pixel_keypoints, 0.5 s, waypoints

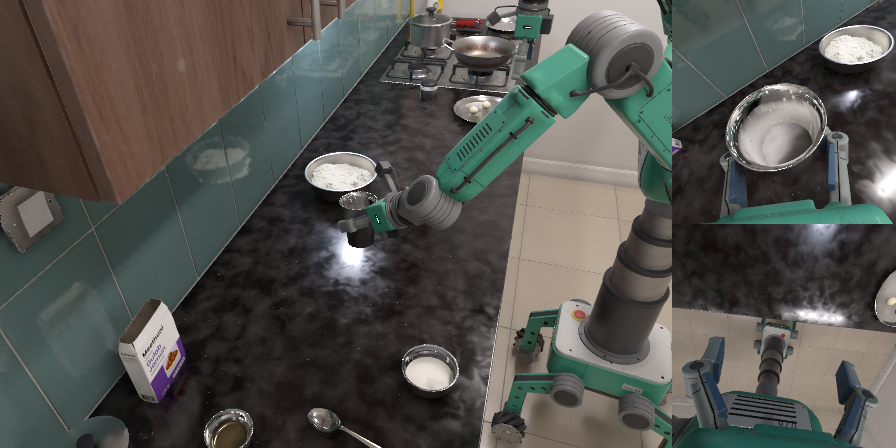R 442 -368 1225, 5 79 61, 43 -57 70, 116. L 41 -10 1045, -56 12 82, 73 -40 56, 59. Base. Camera 1669, -5 -79 -61

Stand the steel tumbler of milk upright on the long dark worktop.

R692191500678284500688254500 L542488619515481599494503607 B501500500
